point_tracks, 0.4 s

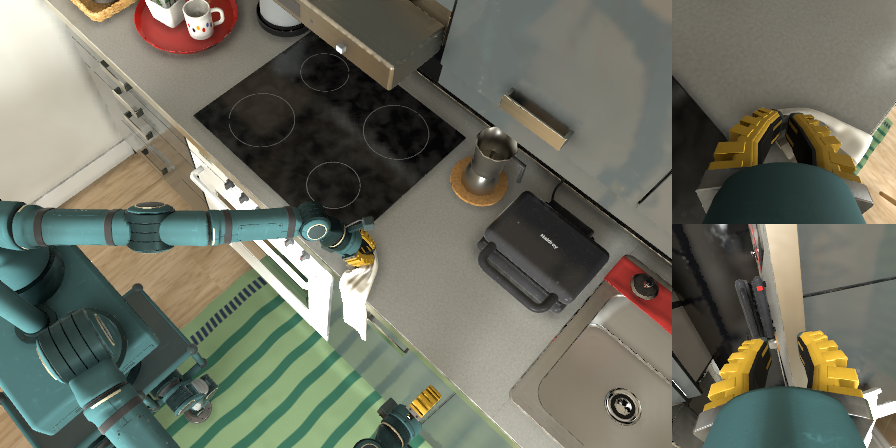R 202 379 1290, 72 -49 49, -17 56 81, 31. L 76 70 1430, 66 39 64, -9 89 -45, 6. Camera 2226, 3 -45 -89
0: (390.8, 434.0, 1.231)
1: (431.6, 393.4, 1.269)
2: (424.5, 401.0, 1.311)
10: (333.8, 233.2, 1.353)
11: (366.3, 257.1, 1.424)
12: (367.0, 247.2, 1.436)

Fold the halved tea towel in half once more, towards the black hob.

0: (390.9, 433.8, 1.231)
1: (431.6, 393.5, 1.270)
2: (424.7, 400.8, 1.310)
10: (333.9, 233.5, 1.355)
11: (366.2, 257.4, 1.427)
12: (366.9, 247.2, 1.439)
